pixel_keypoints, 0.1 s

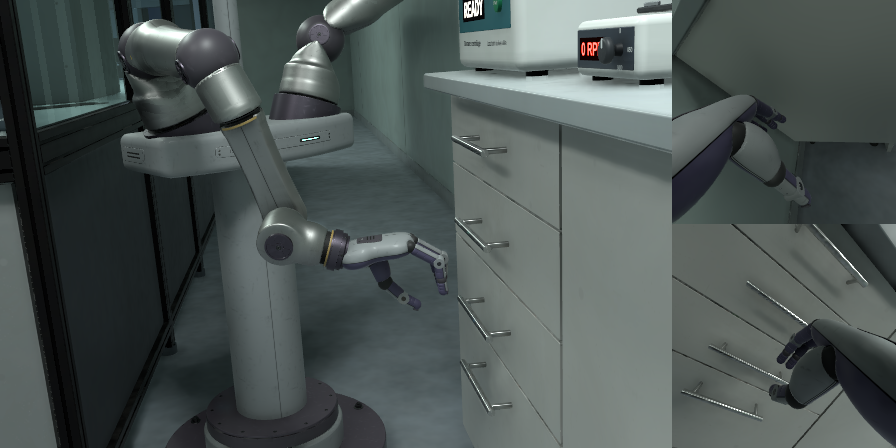R 146 109 1203, 63 75 19, 77 -60 -20, 35, tips 16 25 137, 25 77 138, 6 77 137, -14 79 134. L 495 -151 1698, 7 97 23, -61 -14 78, 106, tips 17 12 136, 28 -115 137, 5 -116 138, -18 -116 134. Camera 960, -7 -97 -23

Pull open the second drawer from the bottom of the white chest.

R563536510598631510626595513t500499500i500500500m500500500r500500500 L715320500693397500739402500
